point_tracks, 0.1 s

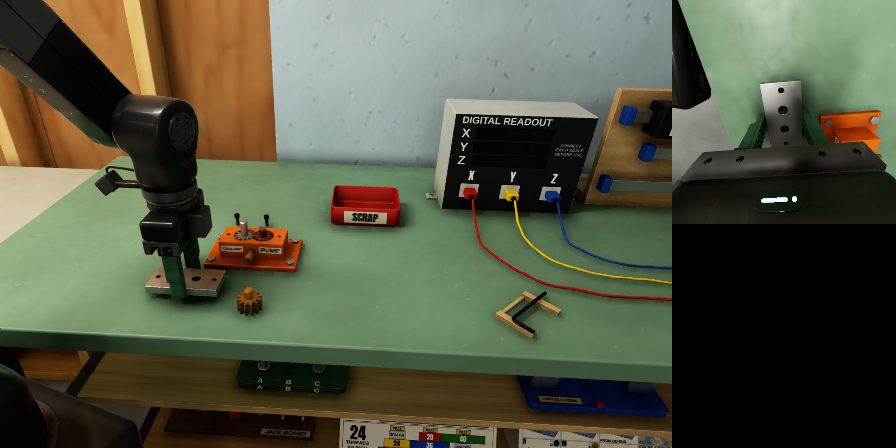R -221 78 650, -2 87 49, 6 -49 87, 50. Camera 415, 2 -87 -49
0: (171.9, 202.8, 0.592)
1: (176.2, 290.2, 0.620)
2: (193.0, 262.2, 0.681)

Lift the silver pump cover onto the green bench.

0: (172.0, 205.0, 0.593)
1: (177.7, 289.9, 0.625)
2: (191.9, 265.9, 0.677)
